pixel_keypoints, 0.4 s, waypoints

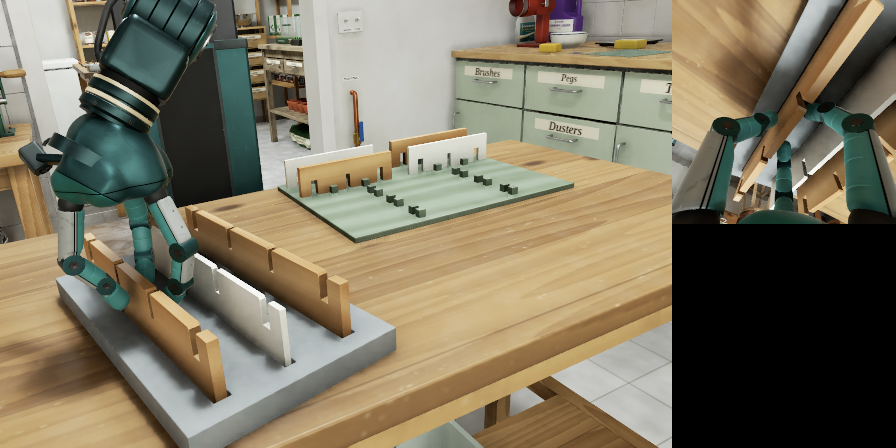R -185 59 518, 6 94 35, 78 -26 57, 40, tips 0 -17 153, 29 17 153, -30 17 152. Base. Camera 289, -6 -93 -36

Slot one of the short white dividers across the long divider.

R273377487263585485332553491t500497499i501500500m500500500 B500500500
